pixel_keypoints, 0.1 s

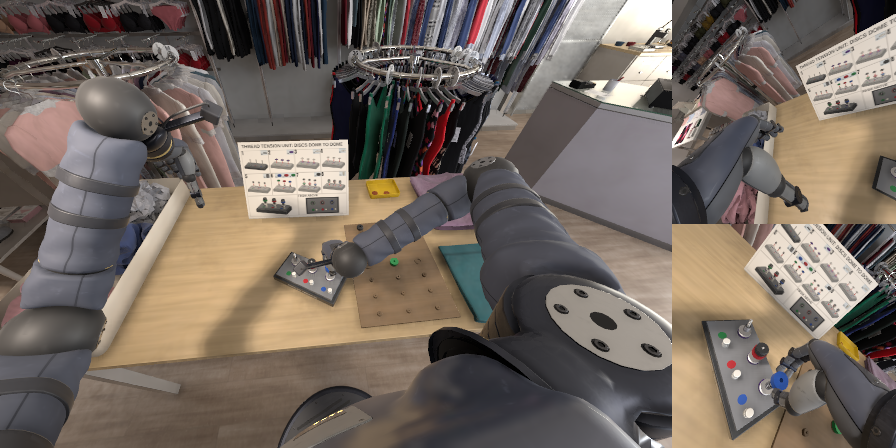R -16 130 674, -3 67 75, -24 -73 64, 21, tips 15 29 124, 24 66 125, 6 65 126, -10 43 56, -22 42 51. L -305 -83 490, 0 67 74, 47 65 -59, 96, tips 15 12 123, 21 -106 124, 4 -106 125, -13 -107 122, -28 -104 102. Base. Camera 685, 0 -67 -74

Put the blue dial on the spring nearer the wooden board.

R494528505494570512493558498t501507498i500496499m500497499r500500500l500500500 L330363500 B500500500
